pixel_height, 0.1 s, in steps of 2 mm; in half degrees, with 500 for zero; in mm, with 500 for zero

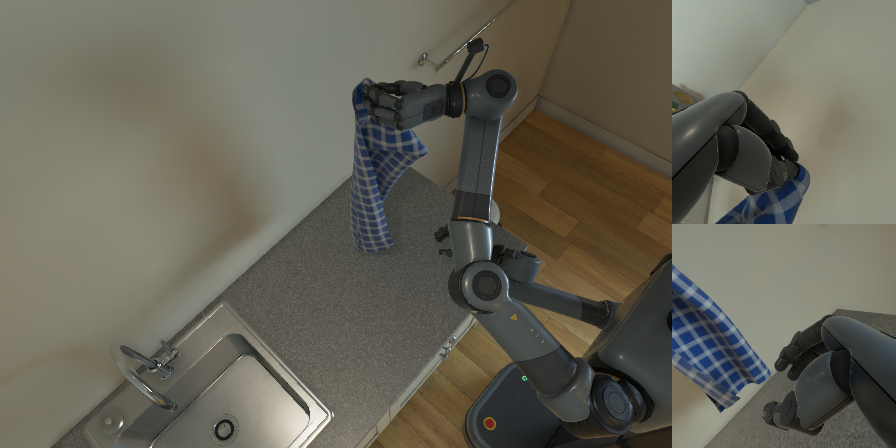R 173 1180 613, -99 13 -10, -10 0 100, 36, tips 17 20 124, 26 73 125, 6 73 125, -15 73 121. L -1 624 648, -84 10 53, 54 15 83, 0, tips 15 -39 123, 24 -52 125, 6 -50 125, -13 -47 121. Camera 2276, -9 86 50, 99 11 0

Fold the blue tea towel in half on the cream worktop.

R441242548500500500499t500500500i500500500m500501500r500500500 L370090826500500500501t506467483i498519490m500512493r500499500
